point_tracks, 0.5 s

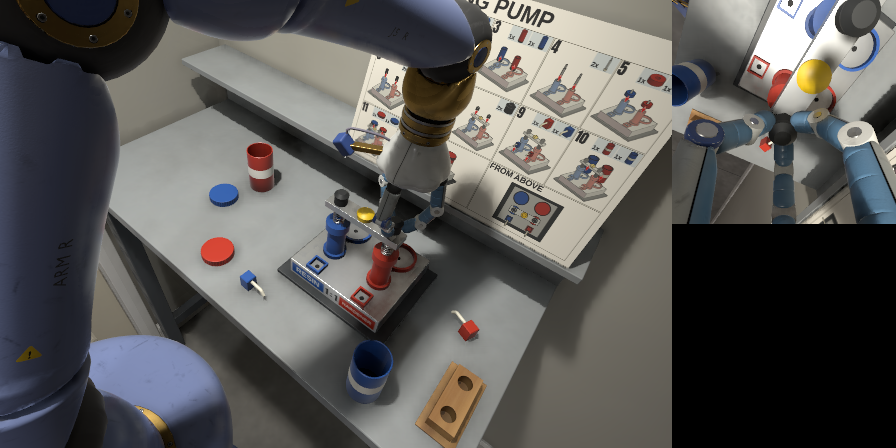R 85 -3 559, -11 69 71, 62 -51 59, 16, tips 0 -17 146, 13 8 146, -15 8 146. Base. Camera 589, 8 -68 -73
0: (415.9, 152.3, 0.474)
1: (387.6, 227.5, 0.548)
2: (401.0, 214.6, 0.570)
3: (0.000, -0.017, 0.146)
4: (0.013, 0.008, 0.146)
5: (-0.015, 0.008, 0.146)
base: (0.000, 0.000, 0.000)

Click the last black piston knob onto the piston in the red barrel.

0: (415.2, 154.4, 0.476)
1: (389.9, 226.3, 0.555)
2: (398.0, 218.6, 0.568)
3: (0.000, -0.006, 0.141)
4: (-0.001, -0.002, 0.138)
5: (0.000, 0.000, 0.137)
